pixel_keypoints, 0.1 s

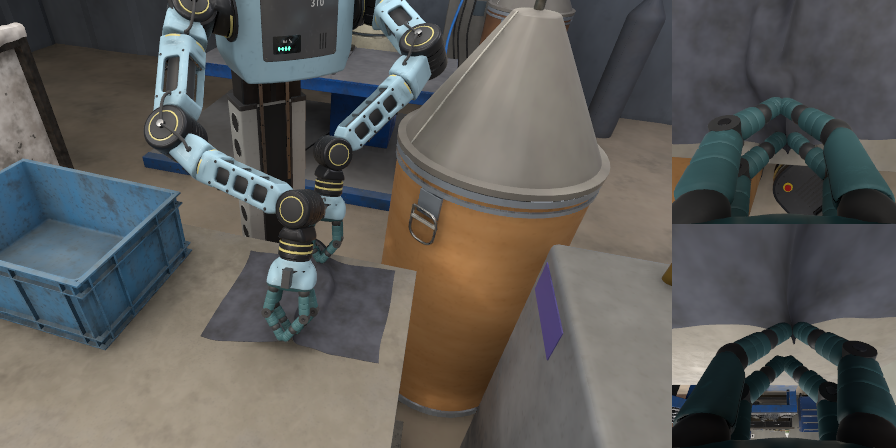R -89 189 774, -13 98 15, 98 15 -12, 0, tips 18 0 131, 19 16 131, -19 5 132, -19 -5 132. L -32 65 943, -12 96 24, -98 -15 12, 0, tips 19 2 131, 19 -7 133, -19 -5 132, -19 11 131. Camera 1386, 5 -80 -60

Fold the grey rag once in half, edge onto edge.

R457549487444644487455647487t500517490i500473487m500473482r500527482 L490454490t500470477i500543462m500541463r500457466
